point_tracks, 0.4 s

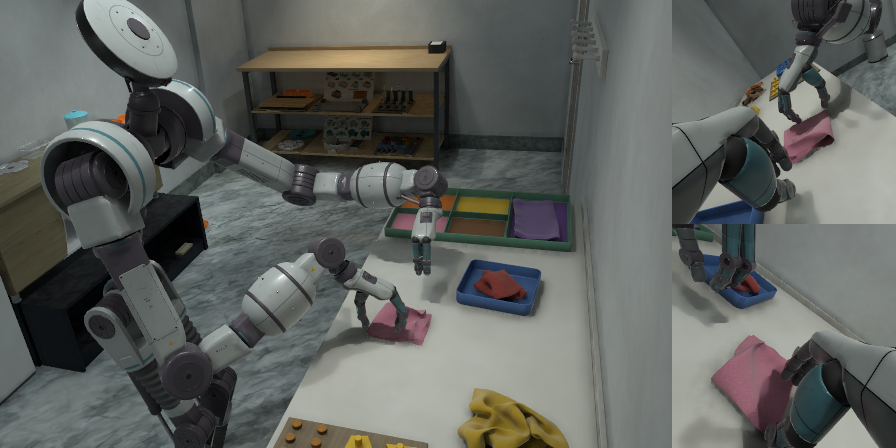R 120 261 1636, 13 89 44, 96 0 -28, 68, tips 21 16 154, 30 103 155, 6 106 155. L 248 123 1765, 4 96 29, 18 -29 94, 14, tips 21 -41 153, 30 -75 154, 6 -75 155. Base. Camera 1024, -7 -89 -45
0: (375.5, 282.3, 1.584)
1: (363.9, 319.5, 1.649)
2: (396.1, 320.9, 1.624)
3: (0.021, 0.016, 0.154)
4: (0.030, 0.103, 0.155)
5: (0.006, 0.106, 0.155)
10: (420.9, 226.1, 1.730)
11: (421.2, 263.6, 1.781)
12: (420.6, 267.8, 1.749)
13: (0.021, -0.041, 0.153)
14: (0.030, -0.075, 0.154)
15: (0.006, -0.075, 0.155)
base: (0.000, 0.000, 0.000)

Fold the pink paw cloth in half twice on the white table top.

0: (375.4, 282.3, 1.584)
1: (363.1, 319.5, 1.650)
2: (396.7, 321.0, 1.624)
3: (0.021, 0.012, 0.153)
4: (0.030, 0.104, 0.155)
5: (0.006, 0.104, 0.155)
10: (420.9, 226.1, 1.730)
11: (421.2, 263.6, 1.780)
12: (420.6, 267.8, 1.749)
13: (0.021, -0.041, 0.154)
14: (0.029, -0.075, 0.154)
